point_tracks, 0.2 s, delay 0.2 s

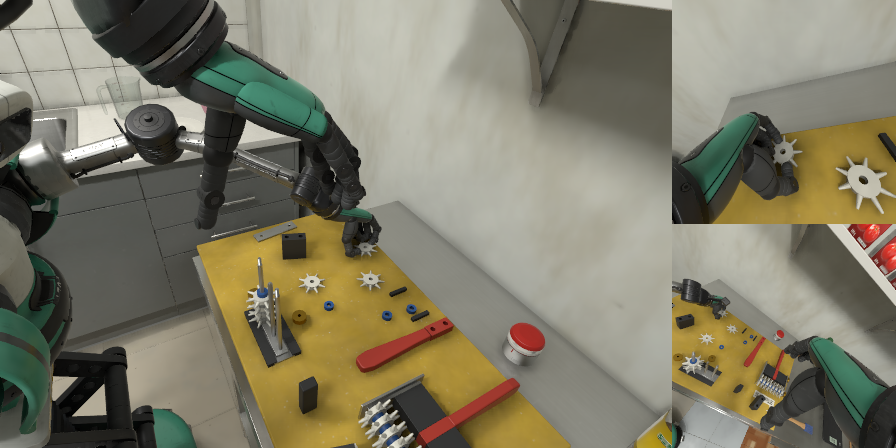R -54 -21 325, -6 80 59, 87 -25 42, 96, tips 15 -12 123, 21 106 124, 4 106 125, -13 107 122, -28 104 102. L 68 65 865, 21 92 34, -72 38 -59, 17, tips 17 -23 106, 17 -68 107, 6 -44 72, -10 -40 64, -21 -39 58. Base. Camera 613, 6 -80 -59
0: (266.1, 51.0, 0.254)
1: (206.1, 214.4, 0.301)
2: (331.5, 185.0, 0.349)
3: (0.015, -0.012, 0.123)
4: (0.021, 0.106, 0.124)
5: (0.004, 0.106, 0.125)
6: (-0.013, 0.107, 0.122)
7: (-0.028, 0.104, 0.102)
10: (354.3, 202.8, 0.824)
11: (358.7, 254.3, 0.854)
12: (369.5, 247.5, 0.876)
13: (0.017, -0.023, 0.106)
14: (0.017, -0.068, 0.107)
15: (0.006, -0.044, 0.072)
16: (-0.010, -0.040, 0.064)
17: (-0.021, -0.039, 0.058)
base: (0.000, 0.000, 0.000)

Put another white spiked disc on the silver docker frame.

0: (267.0, 51.0, 0.254)
1: (207.0, 214.1, 0.301)
2: (332.0, 184.8, 0.350)
10: (354.2, 199.8, 0.819)
11: (361.2, 250.1, 0.855)
12: (367.0, 246.5, 0.866)
13: (0.017, -0.030, 0.105)
14: (0.018, -0.060, 0.105)
15: (0.006, -0.044, 0.067)
16: (-0.010, -0.040, 0.059)
17: (-0.021, -0.040, 0.055)
